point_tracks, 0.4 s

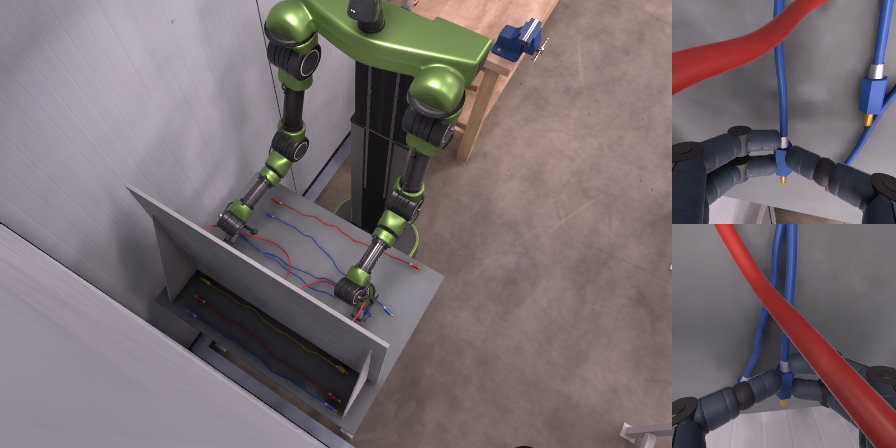R -395 42 1989, -26 44 86, -36 78 -51, 5, tips 0 -10 126, 12 12 131, -12 12 131. L 110 322 1844, 11 66 74, 63 -62 47, 4, tips 0 10 126, 12 -11 130, -12 -11 131. Base. Camera 2692, -3 -42 -91
0: (236.6, 220.0, 1.886)
1: (235.1, 231.3, 1.995)
2: (232.3, 236.3, 1.982)
3: (0.000, -0.010, 0.126)
4: (0.012, 0.012, 0.131)
5: (-0.012, 0.012, 0.131)
10: (363.2, 293.5, 1.755)
11: (367.4, 309.9, 1.850)
12: (363.5, 314.5, 1.839)
13: (0.000, 0.010, 0.126)
14: (0.012, -0.011, 0.130)
15: (-0.012, -0.011, 0.131)
base: (0.000, 0.000, 0.000)

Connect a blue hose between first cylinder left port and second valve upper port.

0: (252.7, 199.4, 1.909)
1: (250.2, 212.0, 2.017)
2: (247.9, 216.0, 2.007)
3: (0.000, 0.002, 0.118)
4: (0.012, -0.001, 0.123)
5: (-0.012, -0.001, 0.123)
10: (377.7, 267.9, 1.784)
11: (380.4, 286.2, 1.876)
12: (377.2, 289.8, 1.866)
13: (0.000, -0.008, 0.113)
14: (0.012, 0.006, 0.120)
15: (-0.012, 0.007, 0.119)
